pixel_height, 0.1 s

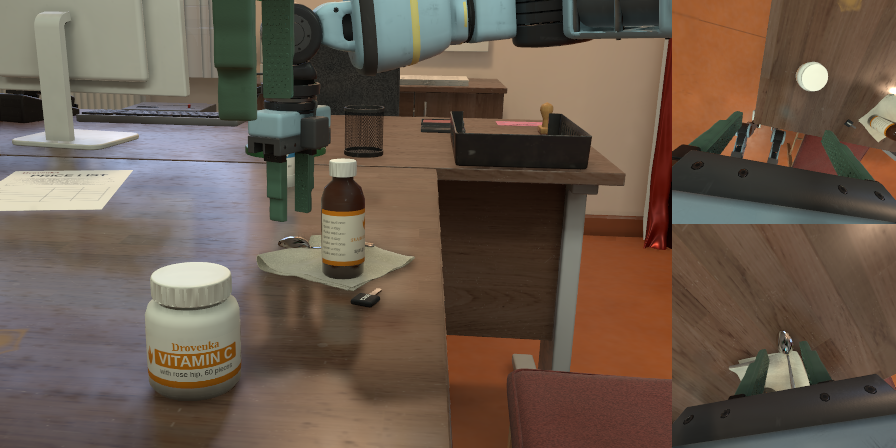R -54 231 923, 0 100 0, 52 0 86, 44. L -47 46 491, 0 100 0, 11 0 99, 110. Camera 283, 0 26 96, 100 -1 0

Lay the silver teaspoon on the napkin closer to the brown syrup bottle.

R291214042500500500495 L259088236
